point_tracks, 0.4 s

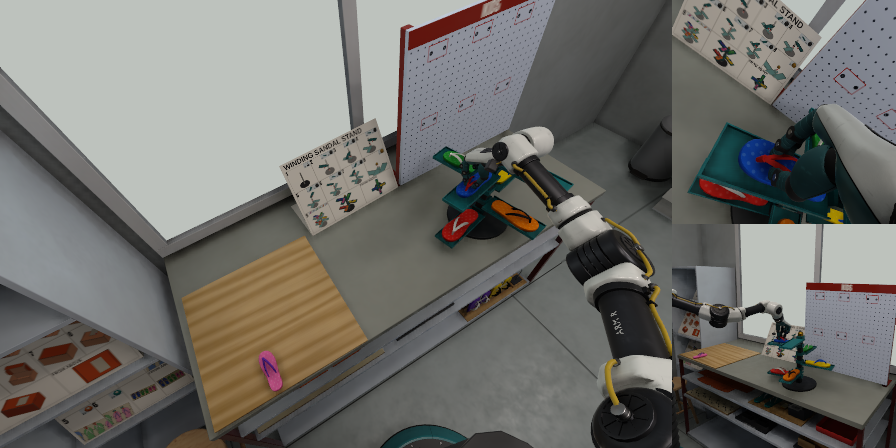R 403 -126 968, 7 62 78, -55 -63 55, 12, tips 16 31 124, 24 53 126, 6 64 124, -10 43 56, -22 42 51. Base. Camera 1025, -12 -60 -79
0: (481.1, 148.7, 0.874)
1: (474.0, 183.8, 0.959)
2: (465.6, 177.9, 0.976)
3: (0.016, 0.031, 0.124)
4: (0.024, 0.053, 0.126)
5: (0.006, 0.064, 0.124)
6: (-0.010, 0.043, 0.056)
7: (-0.022, 0.042, 0.051)
base: (0.000, 0.000, 0.000)

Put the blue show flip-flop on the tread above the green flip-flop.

0: (481.3, 149.1, 0.872)
1: (472.4, 182.9, 0.961)
2: (467.1, 179.2, 0.972)
3: (0.019, 0.044, 0.121)
4: (0.021, 0.043, 0.122)
5: (0.006, 0.062, 0.123)
6: (-0.010, 0.044, 0.055)
7: (-0.021, 0.041, 0.051)
